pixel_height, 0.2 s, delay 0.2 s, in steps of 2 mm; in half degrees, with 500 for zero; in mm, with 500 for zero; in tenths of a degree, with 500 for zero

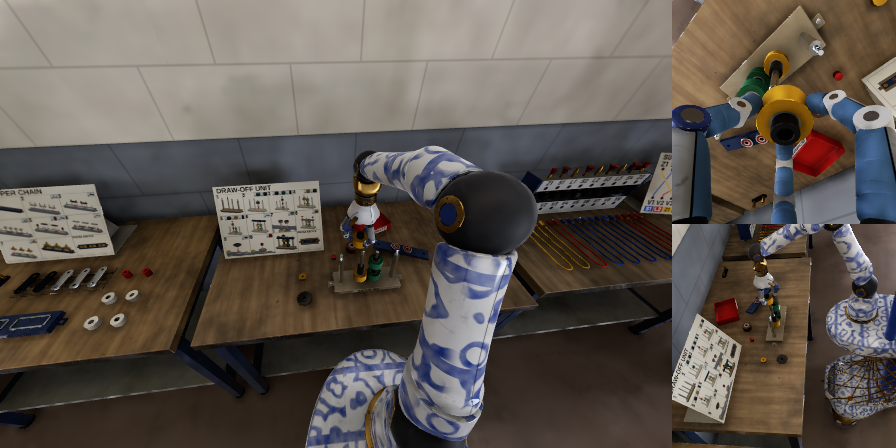R 78 518 494, -1 100 1, -43 -1 90, 44, tips 0 -30 146, 26 15 146, -25 15 146. Base. Camera 1621, 0 68 73, 100 0 0

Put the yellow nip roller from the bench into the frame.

R363241543499500500485t500508497i491494497m509494496 B500500500
